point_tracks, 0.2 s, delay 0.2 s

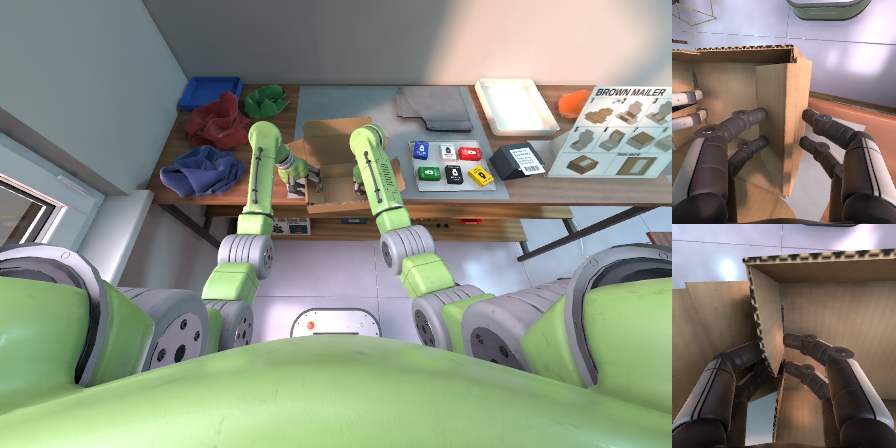R 117 -131 852, 13 36 92, -99 15 8, 0, tips 18 -9 144, 18 6 142, -18 7 143, -18 -8 143. L -90 -127 810, 37 38 85, -92 24 29, 37, tips 18 27 146, 18 -26 145, -18 -26 146, -18 26 146. Base. Head 0 64. Camera 725, 0 -44 -90
0: (366.6, 168.7, 0.741)
1: (369.4, 187.0, 0.851)
2: (364.0, 187.9, 0.852)
3: (0.018, -0.009, 0.144)
4: (0.018, 0.006, 0.142)
5: (-0.018, 0.007, 0.143)
6: (-0.018, -0.008, 0.143)
10: (291.2, 166.8, 0.708)
11: (302.2, 189.1, 0.819)
12: (316.7, 184.4, 0.802)
13: (0.018, 0.027, 0.146)
14: (0.018, -0.026, 0.145)
15: (-0.018, -0.026, 0.146)
16: (-0.018, 0.026, 0.146)
base: (0.000, 0.000, 0.000)
head: (0.001, 1.116)

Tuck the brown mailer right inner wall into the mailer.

0: (366.8, 169.5, 0.744)
1: (369.5, 187.7, 0.854)
2: (364.1, 188.5, 0.856)
3: (0.019, -0.002, 0.141)
4: (0.018, -0.001, 0.140)
5: (-0.018, -0.002, 0.139)
6: (-0.018, 0.004, 0.137)
10: (296.1, 166.4, 0.709)
11: (303.0, 189.0, 0.819)
12: (316.3, 185.9, 0.810)
13: (0.018, 0.023, 0.145)
14: (0.018, -0.022, 0.145)
15: (-0.018, -0.023, 0.145)
16: (-0.018, 0.021, 0.145)
